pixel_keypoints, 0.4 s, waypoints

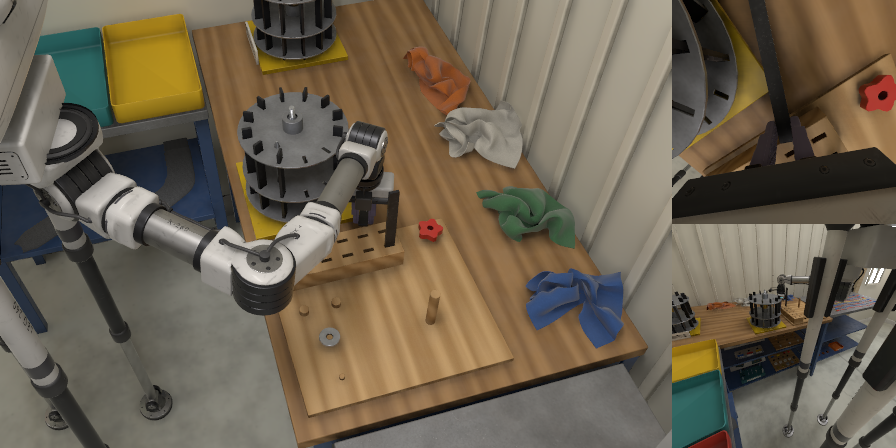R 57 -15 1448, 1 60 80, 100 7 -6, 20. Base. Camera 1987, 0 -64 -77

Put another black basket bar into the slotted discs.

R529395478520454479536456479
